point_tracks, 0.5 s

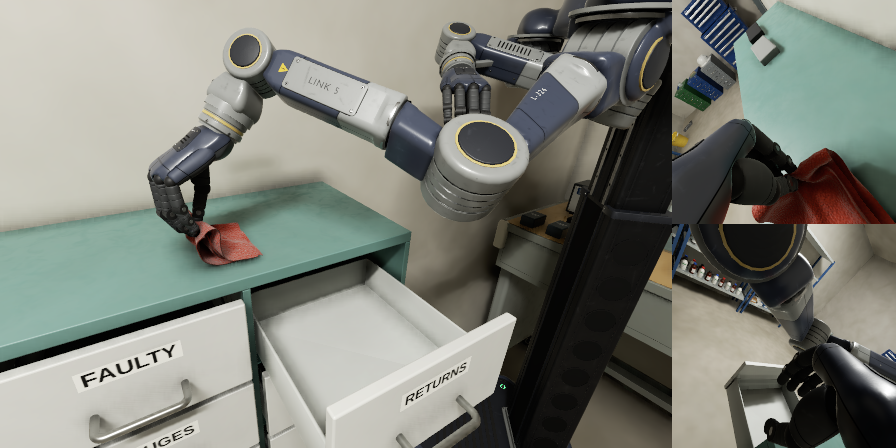R 231 -145 594, -6 99 8, -9 8 -99, 41, tips 15 19 124, 21 75 125, 4 75 125, -13 75 122, -28 77 109. L -210 -2 494, -1 90 43, 84 -22 49, 0, tips 15 -39 126, 22 -53 126, 3 -50 126, -12 -47 122, -28 -49 109. Camera 1285, 3 -91 -42
0: (474.4, 68.2, 0.584)
1: (463.1, 142.3, 0.625)
2: (473.4, 136.5, 0.564)
3: (0.015, 0.019, 0.124)
4: (0.021, 0.075, 0.125)
5: (0.004, 0.075, 0.125)
6: (-0.013, 0.075, 0.122)
7: (-0.028, 0.077, 0.109)
10: (173.3, 137.5, 0.443)
11: (196.3, 220.0, 0.499)
12: (181.7, 223.1, 0.489)
13: (0.015, -0.039, 0.126)
14: (0.022, -0.053, 0.126)
15: (0.003, -0.050, 0.126)
16: (-0.012, -0.047, 0.122)
17: (-0.028, -0.049, 0.109)

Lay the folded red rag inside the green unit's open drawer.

0: (474.5, 68.1, 0.584)
1: (463.1, 142.3, 0.625)
2: (473.4, 136.4, 0.564)
4: (0.021, 0.074, 0.125)
5: (0.004, 0.074, 0.125)
10: (172.9, 135.6, 0.442)
11: (196.1, 218.5, 0.498)
12: (181.5, 221.5, 0.488)
13: (0.020, -0.080, 0.105)
14: (0.019, -0.031, 0.116)
15: (0.005, -0.037, 0.120)
17: (-0.027, -0.049, 0.109)
